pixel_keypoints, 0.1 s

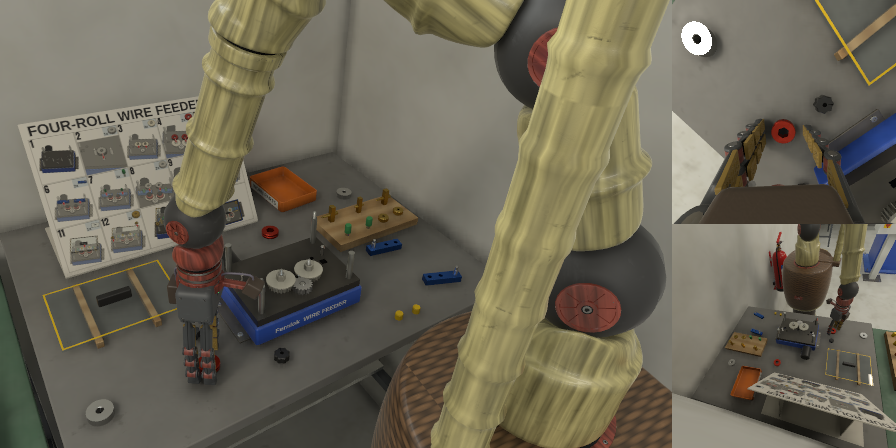R -213 220 887, -8 82 57, 4 -57 82, 61. Base. Camera 726, 8 -82 -57

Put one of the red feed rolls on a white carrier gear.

R368618501368714517375681486 B500500500
